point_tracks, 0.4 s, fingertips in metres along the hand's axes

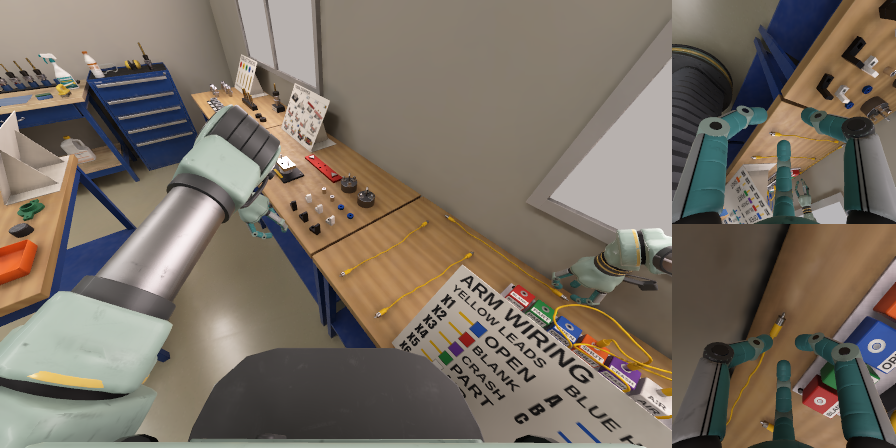R 696 193 666, 18 60 78, -84 51 -20, 31, tips 0 -23 146, 20 12 147, -20 11 147. L -194 12 724, 40 54 74, -13 -77 62, 45, tips 0 31 146, 26 -15 147, -26 -15 147. Base. Head 0 46. Camera 685, 0 -69 -72
0: (599.1, 270.2, 0.572)
1: (574.6, 283.0, 0.671)
2: (563.8, 292.6, 0.661)
3 thumb: (0.000, -0.023, 0.146)
4 index: (0.020, 0.012, 0.147)
5 middle: (-0.020, 0.011, 0.147)
10: (250.0, 204.5, 0.635)
11: (275.5, 219.1, 0.744)
12: (274.7, 234.8, 0.704)
13 thumb: (0.000, 0.031, 0.146)
14 index: (0.026, -0.015, 0.147)
15 middle: (-0.026, -0.015, 0.147)
base: (0.000, 0.000, 0.000)
head: (0.001, 0.800)

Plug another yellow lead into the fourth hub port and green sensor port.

0: (594.0, 273.6, 0.594)
1: (571.0, 285.3, 0.693)
2: (560.8, 294.9, 0.683)
3 thumb: (0.000, -0.024, 0.146)
5 middle: (-0.020, 0.011, 0.146)
10: (249.9, 204.5, 0.634)
11: (275.5, 219.1, 0.744)
12: (274.7, 234.8, 0.704)
14 index: (0.027, -0.015, 0.147)
